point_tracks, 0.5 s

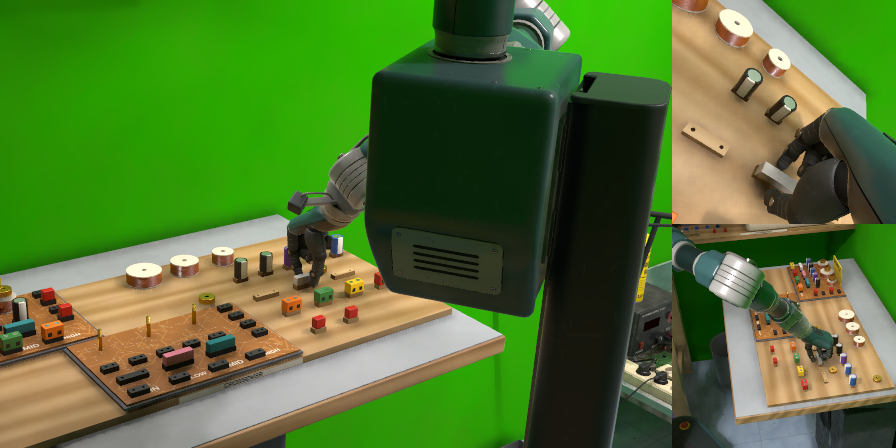R -49 84 1647, -4 93 36, -61 -31 73, 11, tips 15 29 124, 15 66 126, 7 44 74, -10 40 66, -22 39 60. Base. Camera 705, 4 -93 -36
0: (307.7, 205.3, 1.604)
1: (310.9, 277.4, 1.636)
2: (299.7, 270.8, 1.658)
3: (0.015, 0.029, 0.124)
4: (0.015, 0.066, 0.126)
5: (0.007, 0.044, 0.074)
6: (-0.010, 0.040, 0.066)
7: (-0.022, 0.039, 0.060)
base: (0.000, 0.000, 0.000)

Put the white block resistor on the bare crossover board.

0: (307.1, 205.9, 1.603)
1: (309.0, 277.0, 1.638)
2: (300.6, 272.0, 1.655)
3: (0.015, 0.034, 0.124)
4: (0.015, 0.060, 0.126)
7: (-0.021, 0.039, 0.060)
